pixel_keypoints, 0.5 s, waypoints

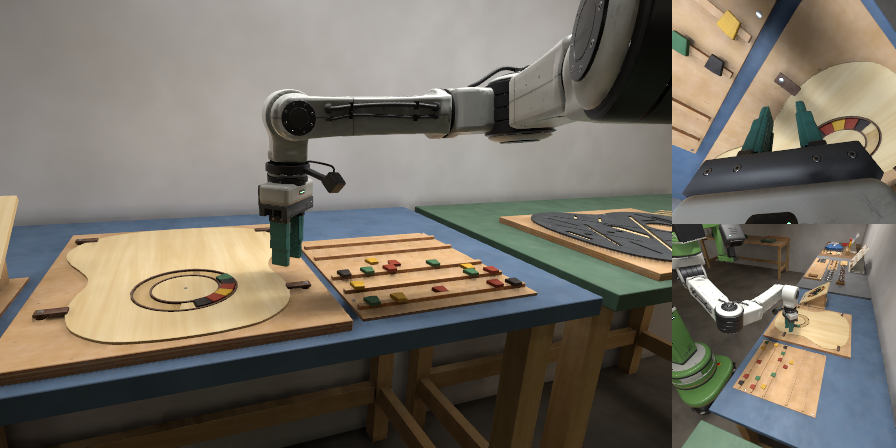R -81 50 705, -4 96 27, -37 24 -90, 34. Base. Camera 295, 4 -96 -27

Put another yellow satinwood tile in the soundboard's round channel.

R513450505507547504512563507 B500500500
